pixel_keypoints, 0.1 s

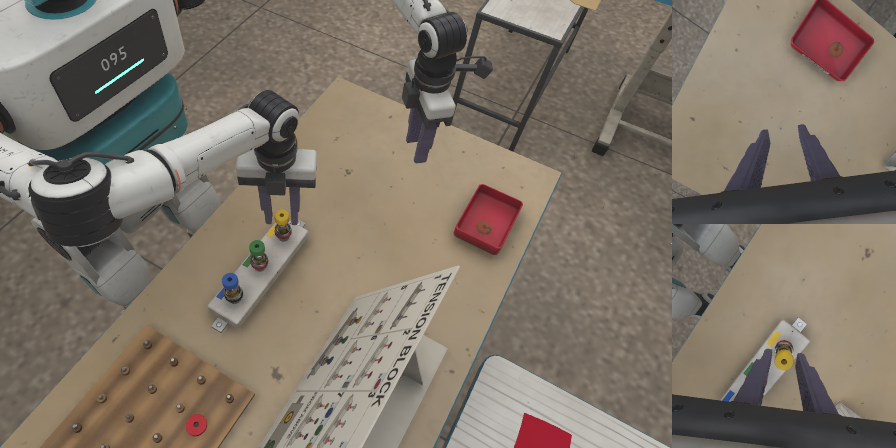R -102 -15 1008, -3 56 83, 100 4 1, 37. L 161 -153 1062, -3 56 83, 21 81 -54, 44. Base. Camera 915, 3 -56 -83

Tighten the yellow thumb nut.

R442427500431494493459480506 L590316499
